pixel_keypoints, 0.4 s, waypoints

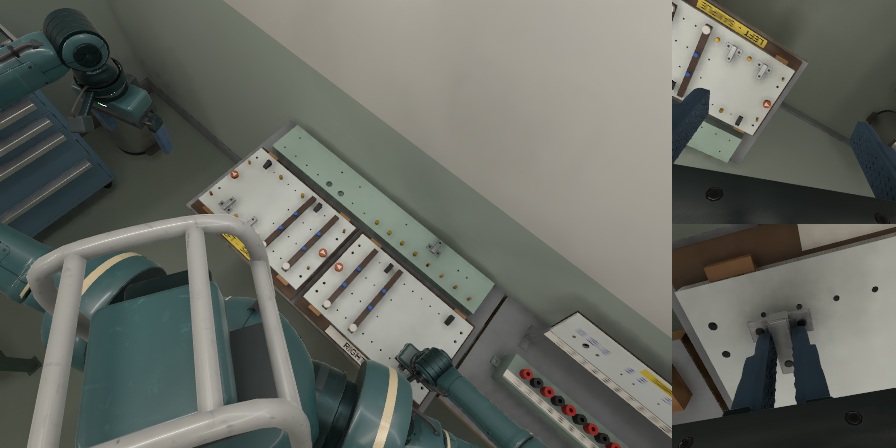R 194 373 964, -5 36 93, -74 -64 21, 14. L -371 -168 696, -9 39 91, -92 -39 8, 110. Base. Camera 1047, 9 -39 -91

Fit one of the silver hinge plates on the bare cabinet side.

R583711518574716517568708514 L273296500 B500500500
